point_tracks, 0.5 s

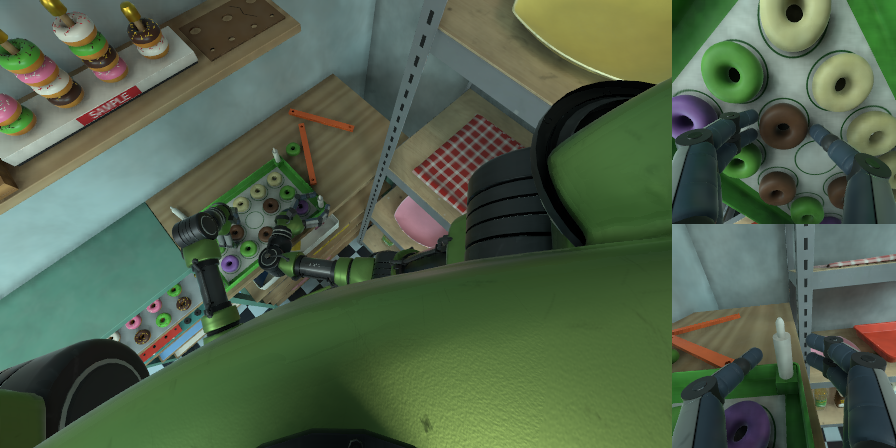R -55 -69 857, 74 -56 37, 66 71 -24, 47, tips 0 -32 145, 12 32 147, -12 32 147. L -327 25 862, 0 33 94, 6 -94 33, 57, tips 0 38 146, 12 -36 146, -12 -37 147. Base. Camera 848, 0 -33 -94
0: (288.1, 222.5, 0.812)
1: (311.3, 194.4, 0.865)
2: (324.8, 208.8, 0.848)
3: (0.000, -0.032, 0.145)
4: (0.012, 0.032, 0.147)
5: (-0.012, 0.032, 0.147)
10: (219.1, 217.7, 0.749)
11: (236.3, 219.7, 0.875)
12: (231.9, 242.1, 0.849)
13: (0.000, 0.038, 0.146)
14: (0.012, -0.036, 0.146)
15: (-0.012, -0.037, 0.147)
base: (0.000, 0.000, 0.000)

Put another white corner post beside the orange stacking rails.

0: (289.0, 222.2, 0.814)
1: (313.8, 196.0, 0.864)
2: (323.7, 206.5, 0.852)
3: (0.000, -0.023, 0.145)
4: (0.012, 0.022, 0.147)
5: (-0.012, 0.022, 0.147)
10: (219.5, 218.4, 0.751)
11: (236.0, 223.8, 0.873)
12: (233.0, 238.9, 0.856)
13: (0.000, 0.017, 0.141)
14: (0.012, -0.021, 0.144)
15: (-0.012, -0.021, 0.145)
